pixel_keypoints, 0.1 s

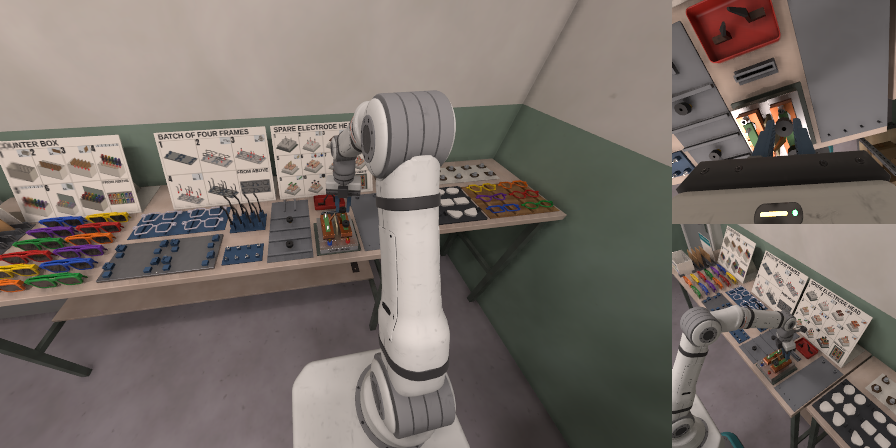R 24 -56 793, 0 72 70, 100 5 -5, 25. Base. Camera 616, 0 -71 -70

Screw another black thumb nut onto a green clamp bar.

R507435505501477504510477504
